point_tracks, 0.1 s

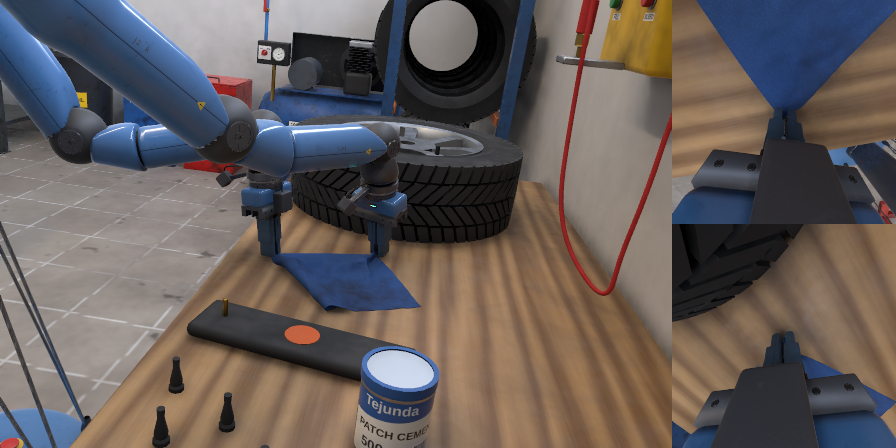R 87 47 1157, 4 86 51, 82 27 -51, 7. L -125 47 1108, 3 96 28, -51 26 -82, 7. Camera 454, 9 -93 -35
0: (378.6, 193.3, 1.095)
1: (373.1, 244.6, 1.164)
2: (384.7, 248.5, 1.150)
10: (265.6, 185.9, 1.074)
11: (265.2, 249.5, 1.097)
12: (273.8, 245.4, 1.119)

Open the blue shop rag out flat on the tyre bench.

0: (378.3, 195.9, 1.097)
1: (373.1, 247.3, 1.164)
2: (383.4, 250.9, 1.152)
10: (266.2, 187.0, 1.075)
11: (266.2, 250.3, 1.099)
12: (273.8, 246.6, 1.119)
